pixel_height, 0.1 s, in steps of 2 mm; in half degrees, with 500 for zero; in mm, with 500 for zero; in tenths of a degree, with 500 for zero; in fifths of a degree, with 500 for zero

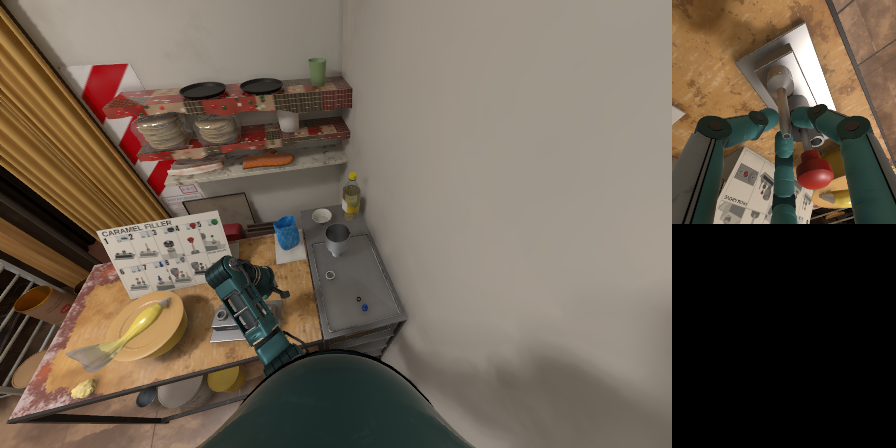R -246 709 308, -17 99 -1, -78 -14 -61, 15, tips 0 -15 152, 15 8 152, -14 8 152. Base. Head 0 48. Camera 1733, 0 74 67, 100 0 0

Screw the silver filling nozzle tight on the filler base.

R260298512502486500502t500498500i501500500m500500500 B500500500
